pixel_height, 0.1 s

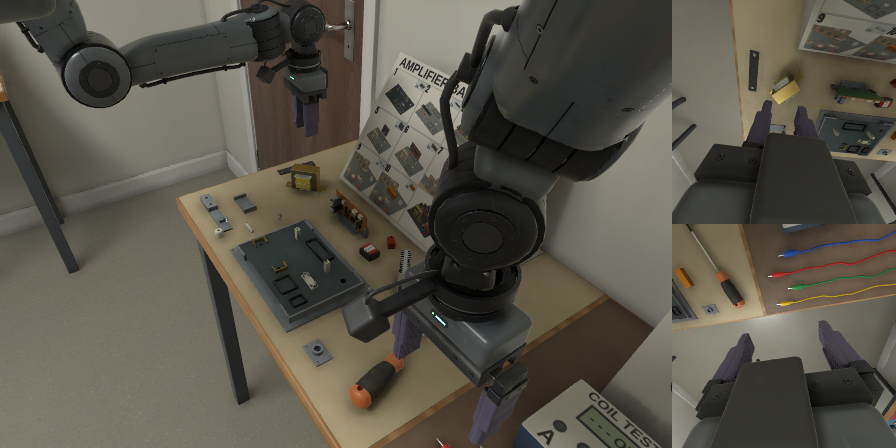R 101 401 259, 0 100 0, 55 0 -84, 94. L -61 482 917, 0 100 0, 49 0 -87, 34. Base. Camera 630, 0 63 78, 100 0 0

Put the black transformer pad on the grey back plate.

R443381230 L299125129500501500500 B500500500
